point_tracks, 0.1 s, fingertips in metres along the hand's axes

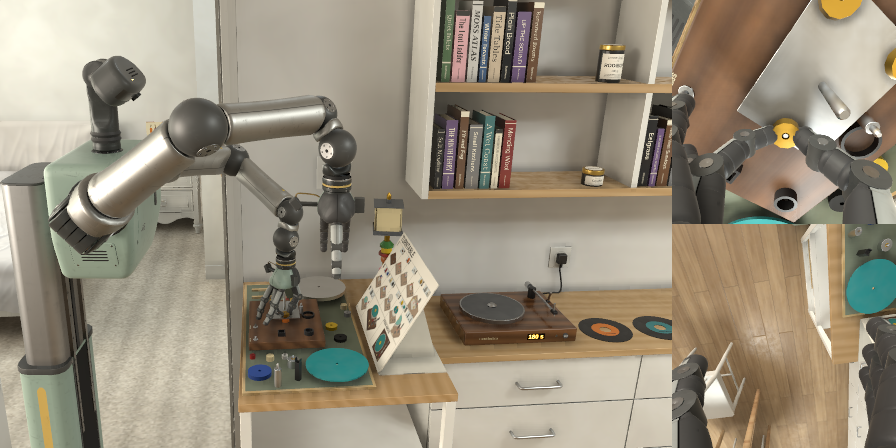R -2 70 1371, -2 95 32, -3 -32 95, 126, tips 0 -75 145, 23 74 147, 0 74 147, -23 74 147. L -154 265 1974, -4 95 30, 77 -17 61, 11, tips 0 17 144, 23 -78 145, 0 -12 145, -23 -83 143. Base. Camera 954, 2 -95 -32
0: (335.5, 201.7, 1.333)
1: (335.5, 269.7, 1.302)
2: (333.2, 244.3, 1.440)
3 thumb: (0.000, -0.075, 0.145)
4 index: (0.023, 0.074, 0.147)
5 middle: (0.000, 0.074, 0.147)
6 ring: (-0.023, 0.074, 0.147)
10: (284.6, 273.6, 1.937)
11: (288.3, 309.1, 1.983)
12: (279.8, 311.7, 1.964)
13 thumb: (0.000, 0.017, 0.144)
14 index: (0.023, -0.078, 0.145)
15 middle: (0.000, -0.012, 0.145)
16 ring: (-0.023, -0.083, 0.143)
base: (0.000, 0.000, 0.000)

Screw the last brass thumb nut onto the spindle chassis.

0: (335.6, 201.7, 1.333)
1: (335.6, 269.7, 1.302)
2: (333.3, 244.3, 1.440)
10: (284.7, 273.9, 1.937)
11: (286.9, 309.9, 1.980)
12: (281.4, 311.5, 1.968)
13 thumb: (0.000, 0.008, 0.141)
15 middle: (0.000, 0.002, 0.140)
16 ring: (-0.023, -0.088, 0.140)
